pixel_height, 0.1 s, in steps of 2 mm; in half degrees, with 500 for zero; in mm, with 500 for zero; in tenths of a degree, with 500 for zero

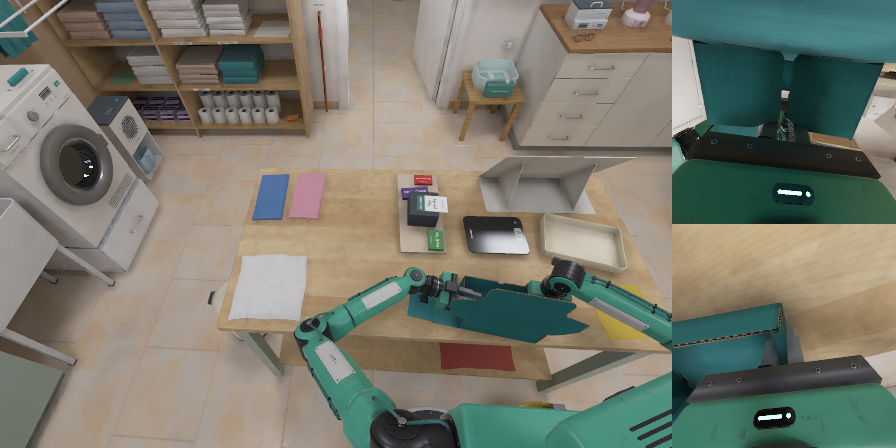R 595 1076 421, 0 100 0, 97 0 -23, 9. L 400 1034 430, 95 14 -26, 27 -7 96, 15. Base. Camera 1988, -4 81 58, 100 5 0

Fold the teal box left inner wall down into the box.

R532305452500500500495 L475299473499500500501 B500500500
